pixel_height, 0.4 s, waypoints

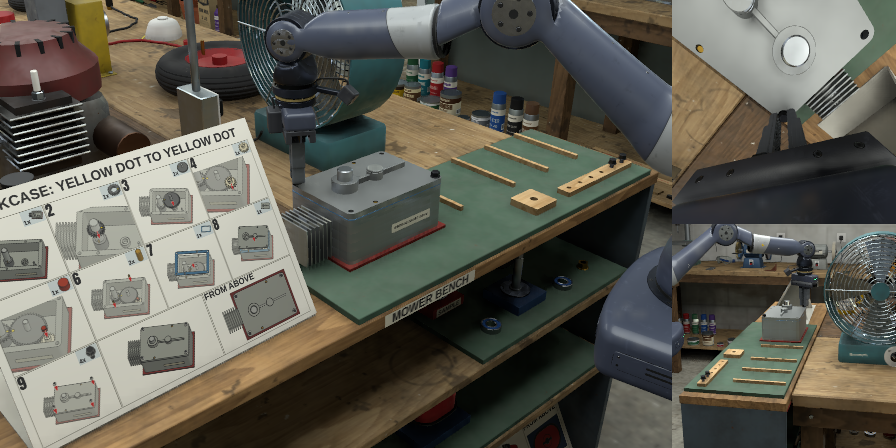R -64 525 1144, 0 100 -1, 18 -1 -98, 12. Base. Camera 653, 0 48 88, 100 0 0

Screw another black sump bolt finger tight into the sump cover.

R296172127500502500515 B500500500
